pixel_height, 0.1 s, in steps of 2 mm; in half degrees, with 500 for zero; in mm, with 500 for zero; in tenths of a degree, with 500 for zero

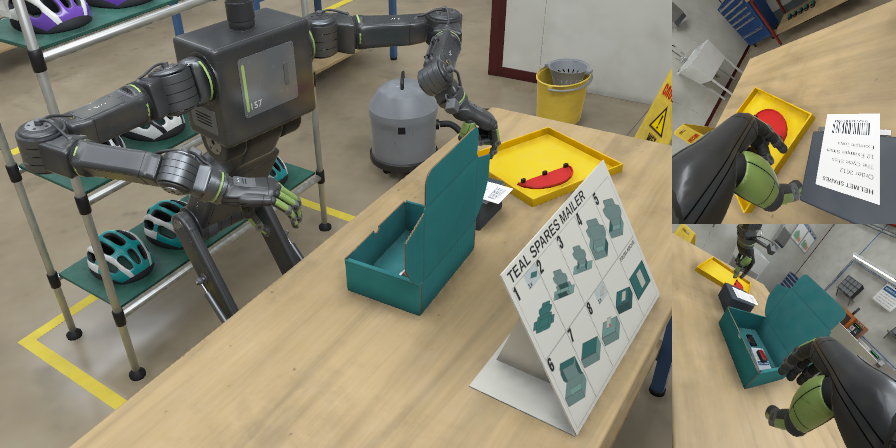R -159 726 1110, 34 94 6, 92 -35 18, 42, tips 15 18 124, 20 75 125, 4 75 125, -13 76 122, -27 78 109. L 287 791 1455, -1 100 -1, -100 -1 -6, 25, tips 15 -19 124, 15 -74 125, 6 -44 74, -10 -40 66, -21 -39 59. Base. Camera 1768, -4 55 83, 100 7 0

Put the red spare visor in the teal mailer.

R278222521500500500501t500500500i500500500m500500500r500500500l500499500 L493150485500488499499t500500500i500500500m500500500r500500500l500500499 B500500500
